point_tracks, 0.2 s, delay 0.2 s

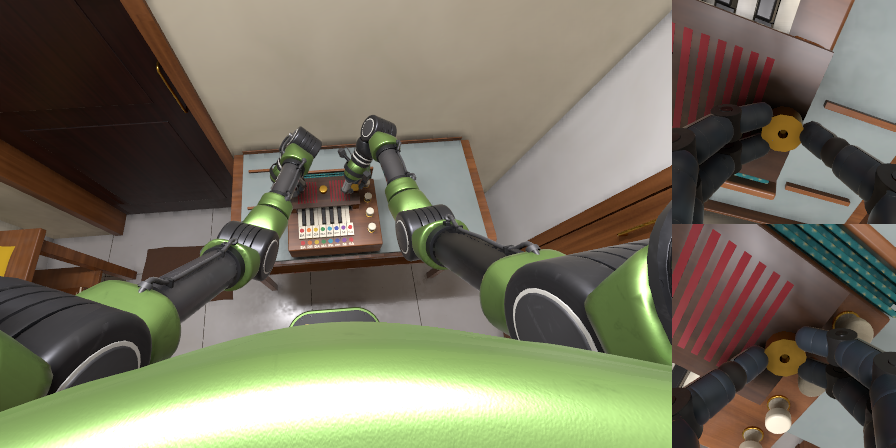R 63 -125 996, 0 35 94, 72 -65 24, 18, tips 0 -19 145, 12 16 145, -12 15 146. L -150 -109 990, 1 35 94, -95 30 -11, 17, tips 0 19 145, 12 -16 145, -12 -16 145. Base. Camera 1044, 0 -36 -93
0: (356.4, 166.8, 0.883)
1: (349.9, 189.2, 0.991)
2: (357.9, 182.3, 1.000)
3: (0.000, -0.019, 0.145)
4: (0.012, 0.016, 0.145)
5: (-0.012, 0.015, 0.146)
10: (283.9, 171.8, 0.878)
11: (284.6, 191.9, 0.988)
12: (295.4, 188.7, 0.992)
13: (0.000, 0.019, 0.145)
14: (0.012, -0.016, 0.145)
15: (-0.012, -0.016, 0.145)
base: (0.000, 0.000, 0.000)

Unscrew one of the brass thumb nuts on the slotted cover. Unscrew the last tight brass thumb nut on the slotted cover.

0: (356.6, 166.2, 0.883)
1: (355.0, 188.5, 0.991)
2: (353.2, 182.7, 0.999)
3: (0.000, -0.007, 0.141)
4: (0.012, 0.010, 0.143)
5: (-0.012, 0.009, 0.144)
10: (284.8, 170.9, 0.877)
11: (289.6, 193.0, 0.984)
12: (291.2, 187.1, 0.992)
13: (0.000, 0.006, 0.140)
14: (0.012, -0.010, 0.143)
15: (-0.012, -0.010, 0.144)
